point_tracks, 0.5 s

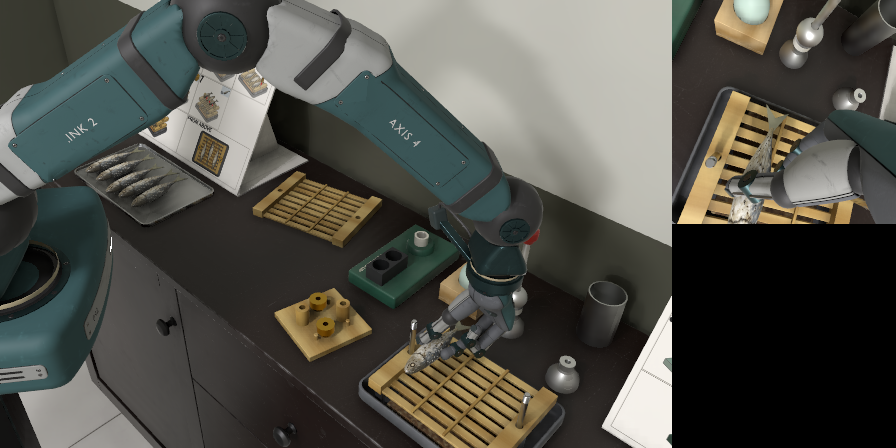R 147 173 871, -56 78 28, 73 30 61, 1, tips 48 26 124, 20 44 119, 5 40 64. Base. Camera 1597, 1 -80 -60
0: (506.7, 286.7, 0.837)
1: (442.8, 354.5, 0.865)
2: (453.1, 357.5, 0.878)
3: (0.048, 0.026, 0.124)
4: (0.020, 0.044, 0.119)
5: (0.005, 0.040, 0.064)
base: (0.000, 0.000, 0.000)

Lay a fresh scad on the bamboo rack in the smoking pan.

0: (501.8, 306.4, 0.858)
1: (440.2, 372.3, 0.886)
2: (449.6, 374.7, 0.899)
3: (0.043, 0.031, 0.125)
4: (0.020, 0.041, 0.116)
